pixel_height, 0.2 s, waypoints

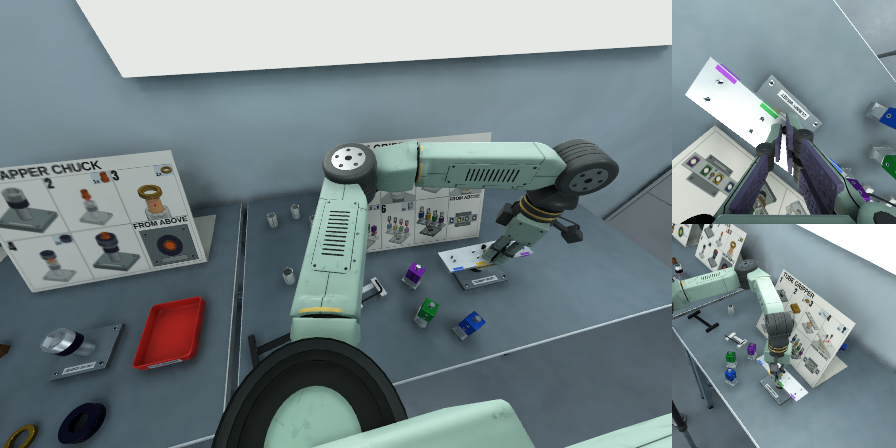R 384 451 307, 0 100 0, -57 0 -82, 5. Base. Head -12 48. Camera 545, 0 74 67, 100 0 0

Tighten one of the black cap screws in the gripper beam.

R494254093500550500498 B500500500 E500500
